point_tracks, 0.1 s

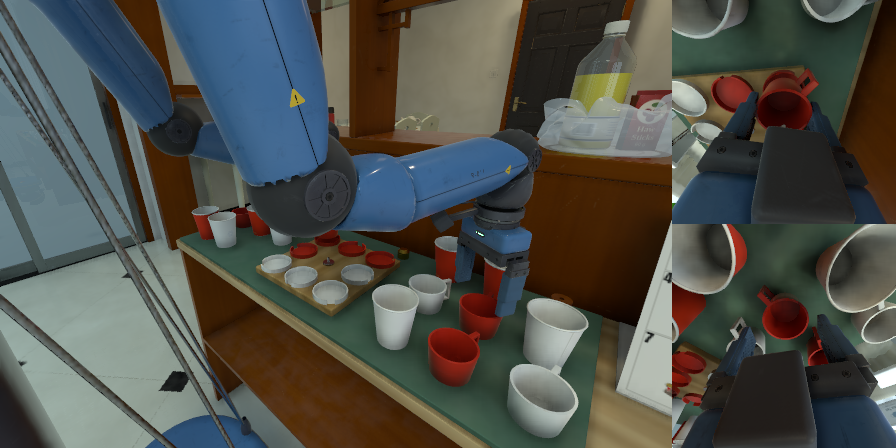R 248 111 511, 2 93 38, 27 36 -89, 90. L -25 -8 819, 2 92 39, 84 -22 49, 69. Base. Camera 393, -2 -92 -38
0: (494.1, 223.2, 0.466)
1: (460.6, 272.4, 0.560)
2: (507.0, 308.6, 0.462)
10: (324.3, 176.8, 0.772)
11: (339.5, 216.7, 0.840)
12: (311.1, 223.9, 0.797)
base: (0.000, 0.000, 0.000)

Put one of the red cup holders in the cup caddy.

0: (496.1, 227.2, 0.465)
1: (461.4, 275.3, 0.560)
2: (507.9, 312.7, 0.462)
10: (324.4, 178.2, 0.774)
11: (339.0, 218.1, 0.841)
12: (311.8, 224.9, 0.799)
